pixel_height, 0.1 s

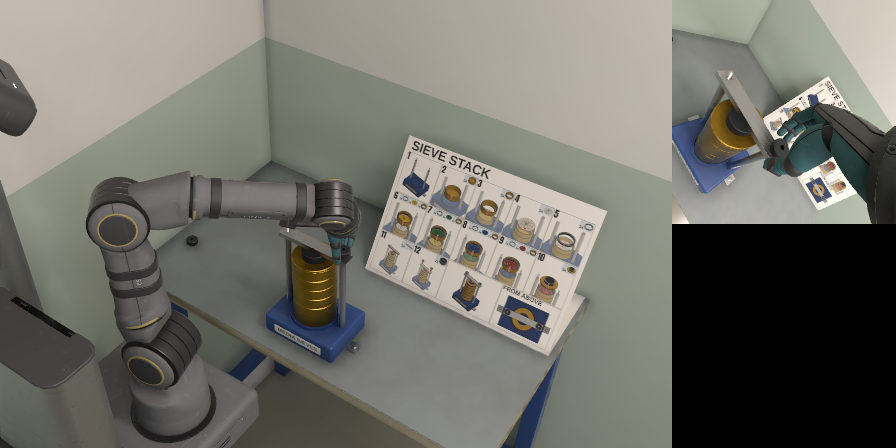R 21 963 1048, 0 100 -1, 29 1 96, 36, tips 12 15 105, 18 63 105, 4 64 106. Base. Camera 1207, 1 65 76, 100 -1 0

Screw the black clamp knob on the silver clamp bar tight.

R341249244501416500499t500502500i500498500m500498500 B500500500
